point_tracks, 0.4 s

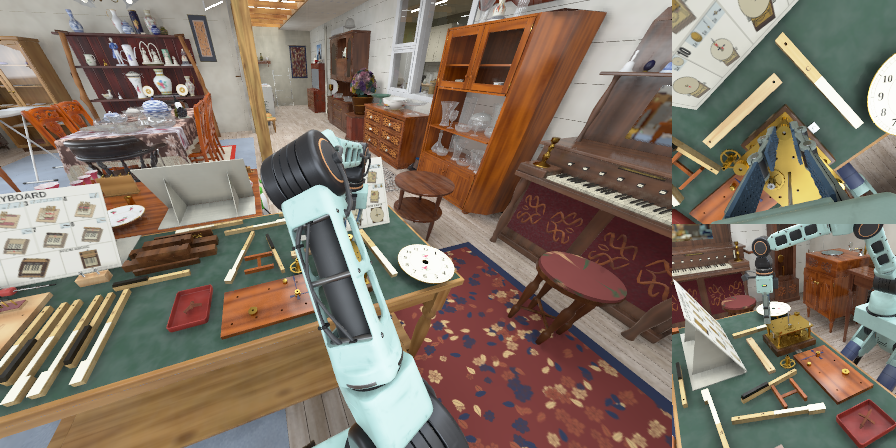R 47 34 784, -2 81 59, 99 10 -11, 23. Base. Camera 603, 0 -81 -58
0: (350.4, 203.1, 0.714)
1: (342.3, 232.0, 0.787)
2: (354.6, 233.3, 0.782)
base: (0.000, 0.000, 0.000)

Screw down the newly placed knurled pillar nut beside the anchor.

0: (350.3, 203.1, 0.714)
1: (340.2, 231.8, 0.787)
2: (356.5, 233.5, 0.781)
